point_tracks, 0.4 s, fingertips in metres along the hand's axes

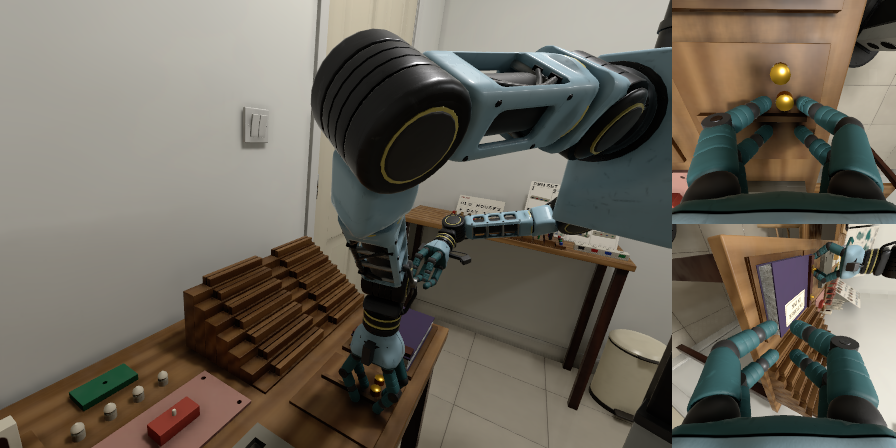R 224 146 862, -60 60 -53, -23 -77 -60, 12, tips 18 -14 131, 19 14 131, -19 14 131, -19 -14 131. L 61 292 559, -8 96 28, 85 21 -47, 25, tips 19 20 131, 19 -21 131, -19 -20 131, -19 20 131. Base. Camera 454, 8 -96 -28
0: (438.4, 248.9, 0.926)
1: (419.4, 281.6, 0.872)
2: (418.6, 273.6, 0.852)
3 thumb: (0.018, -0.014, 0.131)
4 index: (0.019, 0.014, 0.131)
5 middle: (-0.019, 0.014, 0.131)
6 ring: (-0.019, -0.014, 0.131)
10: (378.5, 332.3, 0.525)
11: (382.2, 398.1, 0.548)
12: (358.6, 386.1, 0.569)
13 thumb: (0.019, 0.020, 0.131)
14 index: (0.019, -0.021, 0.131)
15 middle: (-0.019, -0.020, 0.131)
16 ring: (-0.019, 0.020, 0.131)
base: (0.000, 0.000, 0.000)

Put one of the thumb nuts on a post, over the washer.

0: (438.4, 249.0, 0.926)
1: (419.5, 281.7, 0.872)
2: (418.6, 273.6, 0.852)
10: (378.7, 333.1, 0.525)
11: (379.8, 397.6, 0.551)
12: (361.0, 388.0, 0.568)
13 thumb: (0.019, 0.015, 0.131)
14 index: (0.019, -0.016, 0.131)
15 middle: (-0.019, -0.015, 0.131)
16 ring: (-0.019, 0.016, 0.131)
